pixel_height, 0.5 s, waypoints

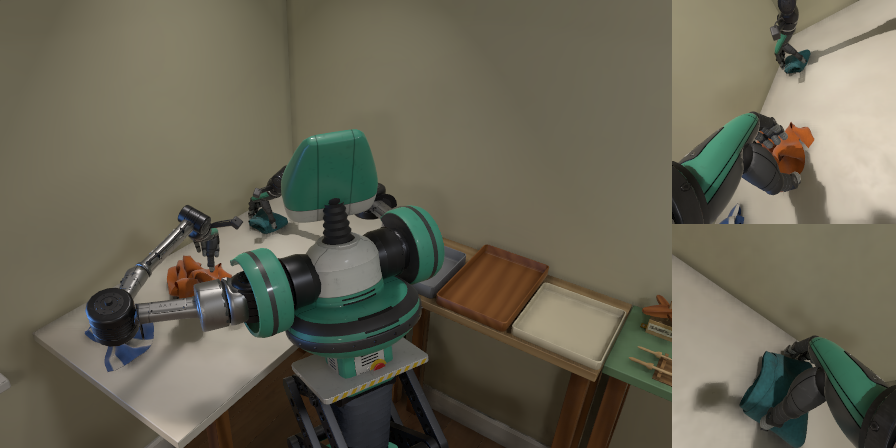R -260 1047 1776, 0 100 0, -75 1 66, 96, tips 15 -12 123, 21 104 125, 4 107 126, -13 107 122, -28 104 102. L -347 939 1371, 0 100 0, 8 0 -100, 54, tips 15 -12 124, 21 -81 125, 4 -82 125, -13 -82 122, -28 -84 109. Base. Camera 1072, 0 51 86, 100 0 0

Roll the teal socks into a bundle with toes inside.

R261220022500500500500t500501501i500501500m500500500r500500500l500500500 L212259134500500500499t500500500i500500499m500500500r500500499l501500500 B500500500
